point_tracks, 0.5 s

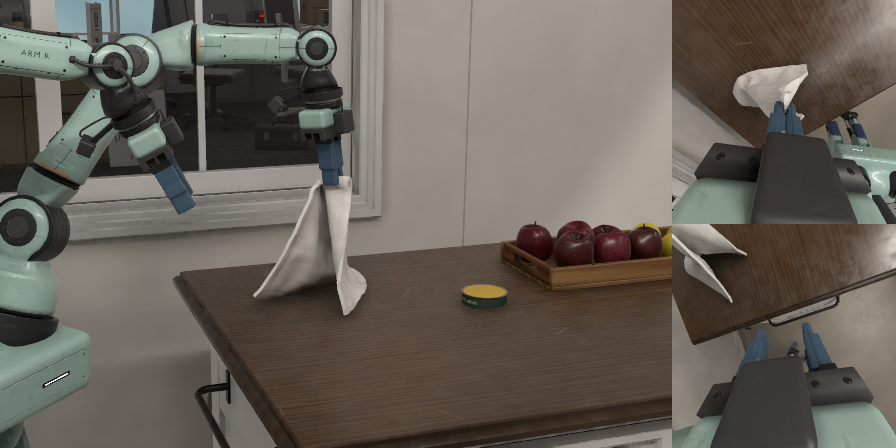R -229 -41 1612, 43 82 39, 18 34 -92, 50. L -5 -80 1854, 12 96 24, -51 27 -82, 5. Camera 617, 1 -97 -25
0: (141.1, 127.2, 1.566)
1: (180.2, 188.3, 1.645)
2: (182.5, 203.2, 1.580)
10: (323.3, 107.2, 1.825)
11: (328.1, 178.0, 1.844)
12: (335.5, 174.6, 1.864)

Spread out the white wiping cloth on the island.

0: (154.7, 183.7, 1.623)
1: (196.4, 227.7, 1.716)
2: (214.7, 239.0, 1.658)
10: (288.9, 43.2, 1.726)
11: (290.6, 118.5, 1.750)
12: (301.3, 116.6, 1.759)
